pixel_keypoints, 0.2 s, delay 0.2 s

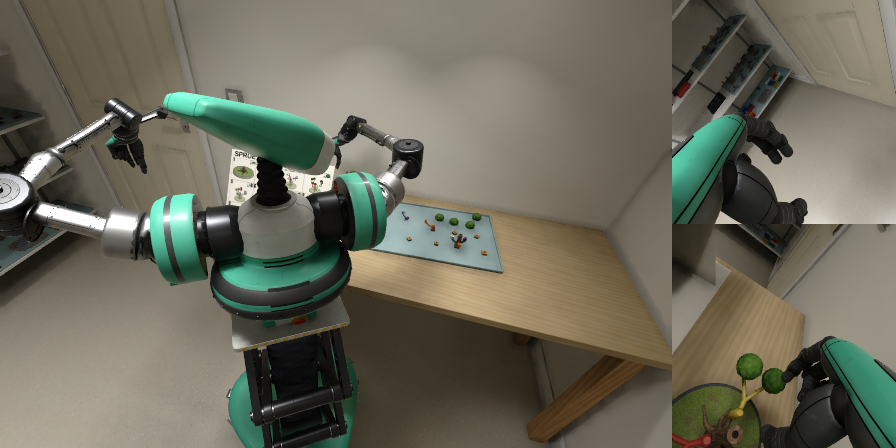R -25 -258 1363, -2 77 63, -90 -29 33, 32, tips 15 14 125, 15 80 126, 6 43 70, -10 41 61, -22 40 55. L -616 -182 987, -4 77 63, 75 44 -50, 45, tips 15 -16 124, 24 -76 125, 6 -77 125, -10 -40 66, -21 -39 59. Base. Camera 835, 3 -77 -63

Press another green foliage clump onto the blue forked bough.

R516383474521422484506423466t500500500i500501500m500500504r500500503l500499504 L289357500309418498299406503t500500500i500500500r500500500l500500500 B500500500
